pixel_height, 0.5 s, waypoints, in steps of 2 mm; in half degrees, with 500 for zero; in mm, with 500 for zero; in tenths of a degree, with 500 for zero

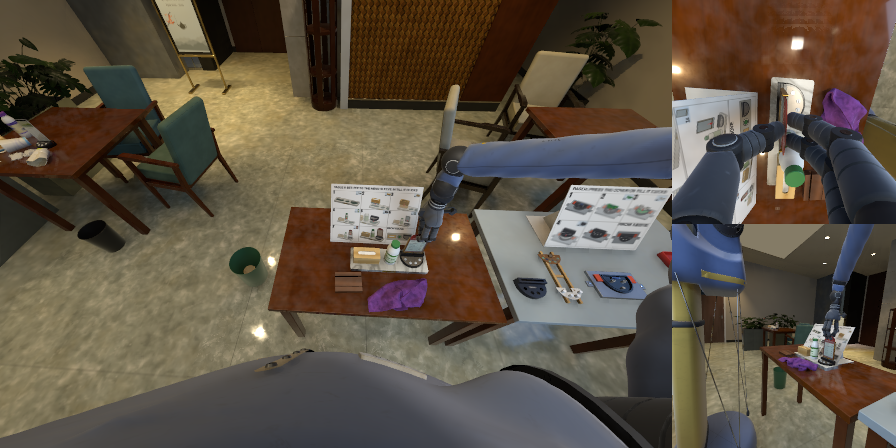R 358 786 525, 0 100 -6, -4 -6 -100, 0, tips 0 -11 177, 15 12 178, -15 12 178. Base. Camera 1743, 0 80 60, 100 0 0

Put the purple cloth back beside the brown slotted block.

R421234479500500500517t500490500i500508500m500508500 B500500500
